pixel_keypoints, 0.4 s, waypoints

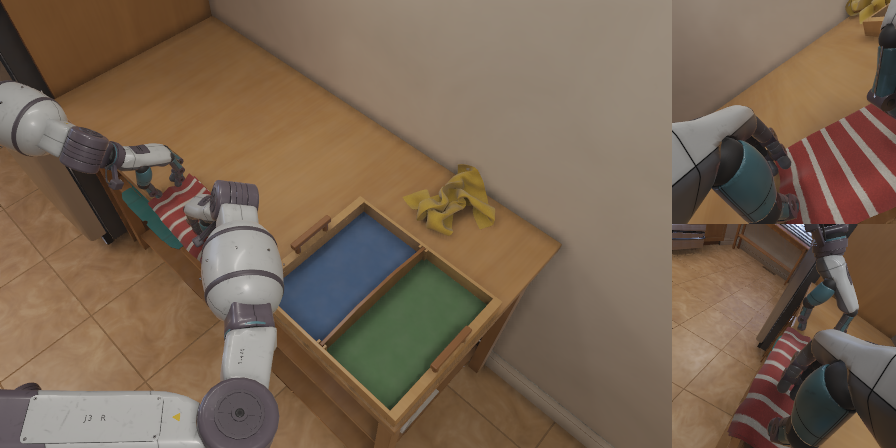R -297 33 1291, 1 59 81, -71 -57 42, 35, tips 22 30 153, 30 85 154, 6 86 154. L -434 -98 1388, 6 55 84, -70 62 -35, 35, tips 21 -30 153, 30 -86 155, 6 -86 154. Base. Camera 1114, -1 -59 -81

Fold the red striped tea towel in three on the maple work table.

R365473500382528501369510499t500500500i500500500m500500500 L312403505328448513342429505t500499500i500500500 B500500500
